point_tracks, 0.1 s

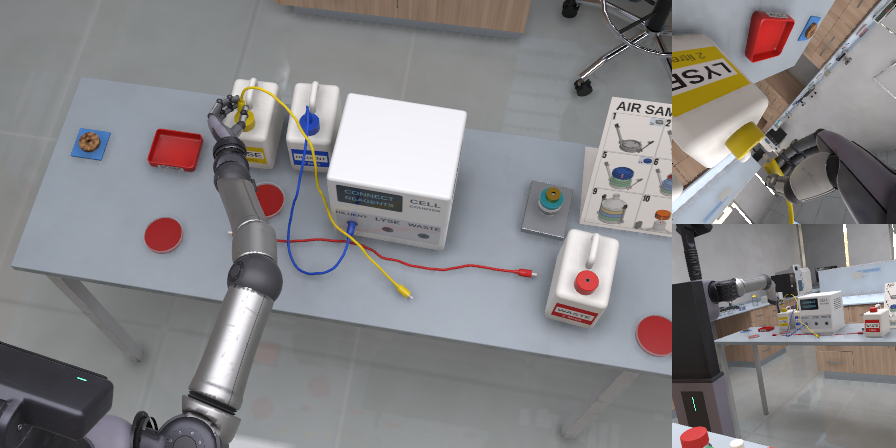R -197 -239 1756, 48 -73 49, -88 -37 31, 10, tips 14 29 104, 18 52 105, 3 51 105, -10 44 101. Base. Camera 2538, -6 -42 -91
0: (206.6, 146.3, 1.697)
1: (245.2, 108.6, 1.751)
2: (232.9, 103.9, 1.761)
3: (0.014, 0.029, 0.104)
4: (0.018, 0.052, 0.105)
5: (0.003, 0.051, 0.105)
6: (-0.010, 0.044, 0.101)
base: (0.000, 0.000, 0.000)

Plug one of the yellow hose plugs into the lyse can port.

0: (206.9, 150.4, 1.705)
1: (242.8, 108.5, 1.751)
2: (234.7, 105.4, 1.758)
3: (0.014, 0.044, 0.098)
4: (0.017, 0.042, 0.103)
5: (0.004, 0.047, 0.104)
